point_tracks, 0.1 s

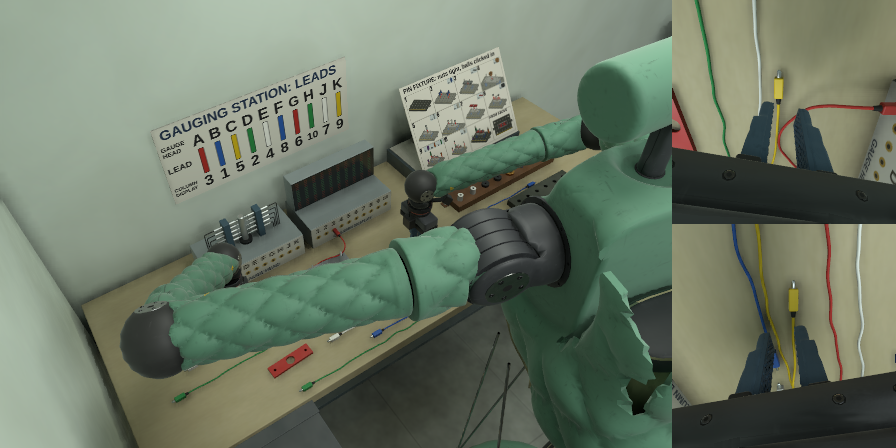R 237 45 1680, 5 69 72, 53 59 -61, 22. L -260 233 1535, 5 69 72, -35 -66 66, 22. Base. Camera 1332, -5 -69 -72
0: (418.3, 209.0, 1.594)
1: (411.8, 234.0, 1.693)
2: (420.6, 242.7, 1.668)
10: (228.9, 282.5, 1.449)
11: (235.4, 304.6, 1.549)
12: (239.2, 316.5, 1.521)
base: (0.000, 0.000, 0.000)

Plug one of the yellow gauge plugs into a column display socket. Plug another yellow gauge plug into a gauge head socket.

0: (424.8, 212.4, 1.597)
1: (419.0, 236.7, 1.697)
2: (425.8, 246.4, 1.669)
10: (230.4, 286.7, 1.449)
11: (235.7, 309.0, 1.548)
12: (241.8, 320.0, 1.522)
